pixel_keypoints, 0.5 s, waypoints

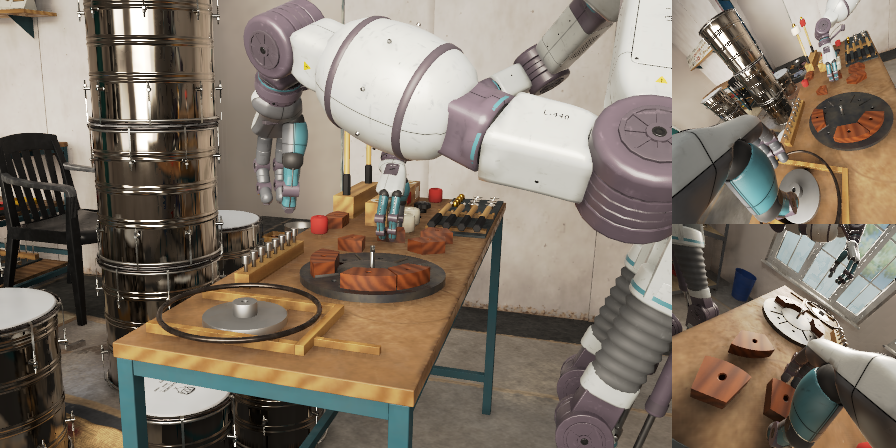R 140 13 1599, 0 98 22, -32 21 -92, 67, tips 21 14 153, 30 102 154, 5 102 154. L -81 -43 987, 0 97 22, 33 21 -92, 50, tips 21 -23 153, 29 -93 154, 6 -93 154. Camera 390, 1 -98 -22

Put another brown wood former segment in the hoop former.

R557434500559502494553510506t500512500i500488500m500488500 L444336500453462498440449502t500500500i500501500m500500500
